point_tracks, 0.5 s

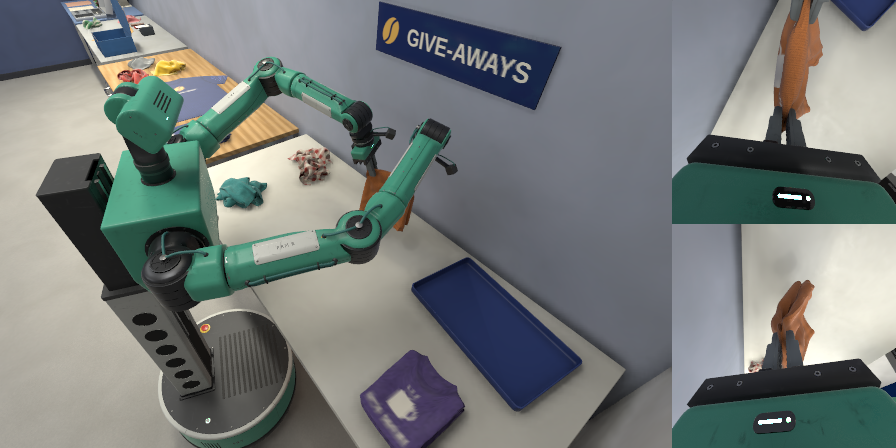R 237 -134 1090, -12 50 86, -49 73 -49, 8. L 126 -177 1139, 31 66 69, -49 73 -48, 7. Base. Camera 950, 0 -73 -69
0: (421.4, 156.3, 0.987)
1: (410.5, 178.4, 1.097)
2: (407.2, 184.1, 1.083)
10: (363.5, 140.8, 1.057)
11: (370.7, 172.9, 1.133)
12: (374.3, 167.6, 1.146)
base: (0.000, 0.000, 0.000)

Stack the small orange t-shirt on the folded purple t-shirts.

0: (425.3, 155.8, 0.988)
1: (413.3, 178.0, 1.097)
2: (410.9, 183.4, 1.085)
10: (365.3, 142.2, 1.051)
11: (372.8, 173.6, 1.129)
12: (375.6, 168.6, 1.142)
